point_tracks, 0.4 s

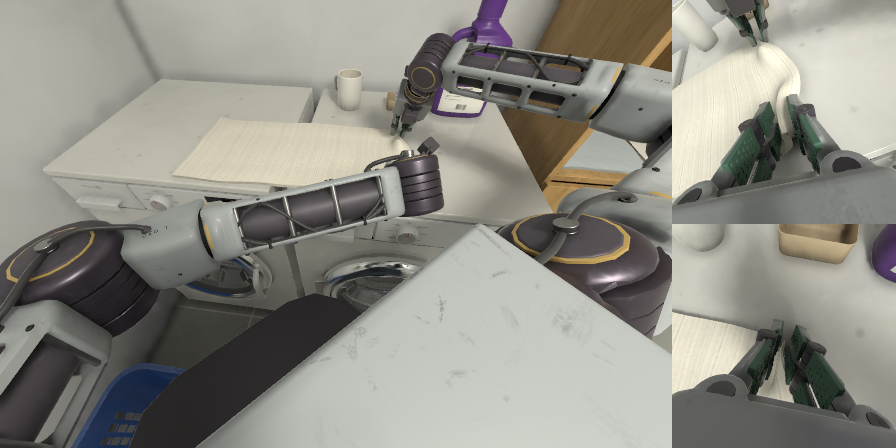R 181 -277 725, -2 15 99, 97 24 -1, 15. L 139 -100 579, 14 -20 97, 95 29 -7, 20. Camera 422, 0 -63 -78
0: (412.7, 98.5, 0.607)
1: (393.0, 123.6, 0.726)
2: (404.9, 126.5, 0.725)
10: (402.9, 181.2, 0.463)
11: (405.3, 181.2, 0.578)
12: (387.9, 176.2, 0.581)

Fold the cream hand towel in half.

0: (415.0, 100.2, 0.609)
1: (393.4, 124.1, 0.726)
2: (403.3, 127.2, 0.728)
10: (402.5, 182.1, 0.466)
11: (401.4, 181.1, 0.582)
12: (389.6, 177.7, 0.584)
